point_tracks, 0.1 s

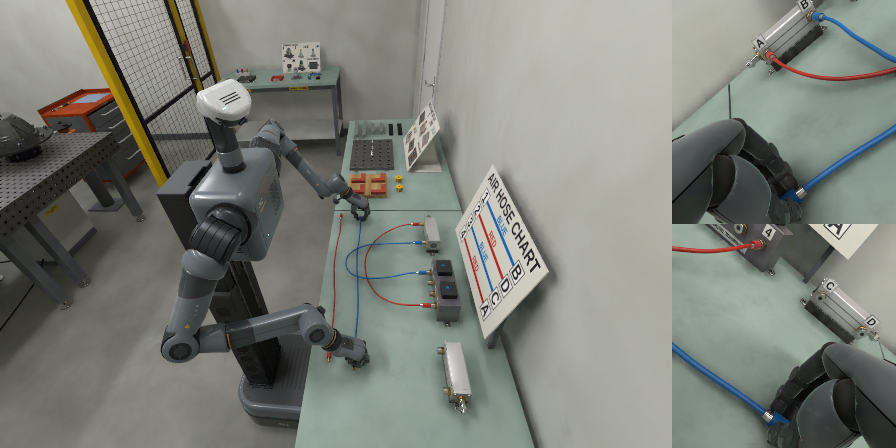R 58 426 1037, 7 76 64, 99 0 -11, 8, tips 16 34 123, 25 58 124, 6 58 124, -13 42 57. L 118 -28 1572, 8 76 64, -99 0 12, 7, tips 16 -34 123, 24 -58 124, 6 -57 125, -14 -42 56. Base. Camera 1012, -8 -76 -64
0: (351.7, 337.4, 0.960)
1: (348.9, 357.8, 1.038)
2: (357.6, 358.2, 1.035)
3: (0.016, 0.034, 0.123)
4: (0.025, 0.058, 0.124)
5: (0.006, 0.058, 0.124)
6: (-0.013, 0.042, 0.057)
10: (358.8, 196.7, 1.495)
11: (356.8, 217.2, 1.574)
12: (362.5, 217.1, 1.570)
13: (0.016, -0.034, 0.123)
14: (0.024, -0.058, 0.124)
15: (0.006, -0.057, 0.125)
16: (-0.014, -0.042, 0.056)
base: (0.000, 0.000, 0.000)

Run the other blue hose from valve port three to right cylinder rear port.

0: (351.3, 333.3, 0.949)
1: (349.7, 354.2, 1.027)
2: (356.1, 354.5, 1.025)
3: (0.022, 0.072, 0.103)
4: (0.023, 0.038, 0.115)
5: (0.006, 0.041, 0.115)
10: (358.6, 193.6, 1.482)
11: (357.4, 214.4, 1.560)
12: (361.6, 214.3, 1.557)
13: (0.022, -0.075, 0.102)
14: (0.022, -0.038, 0.115)
15: (0.006, -0.037, 0.113)
16: (-0.013, -0.042, 0.056)
